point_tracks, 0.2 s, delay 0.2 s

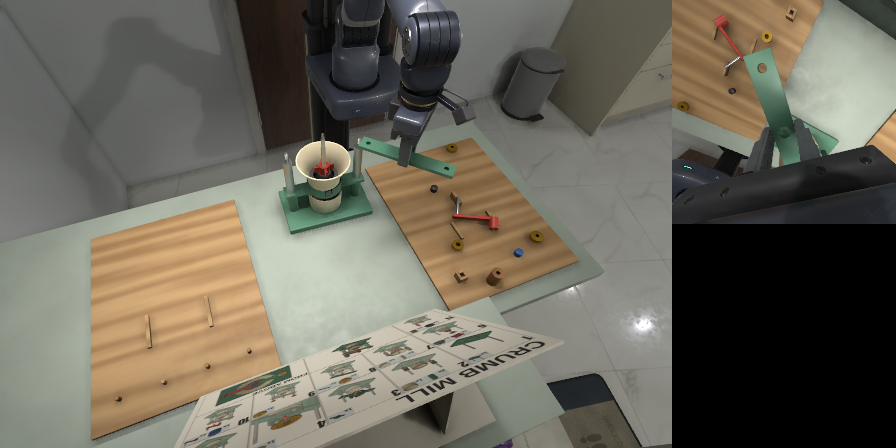R 137 -135 713, 0 58 82, -44 73 -52, 30. Base. Camera 1582, 0 -58 -82
0: (417.3, 99.9, 0.615)
1: (410.5, 144.7, 0.726)
2: (401.8, 161.2, 0.700)
base: (0.000, 0.000, 0.000)

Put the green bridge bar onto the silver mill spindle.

0: (403.3, 81.8, 0.598)
1: (395.4, 131.1, 0.708)
2: (391.7, 146.5, 0.684)
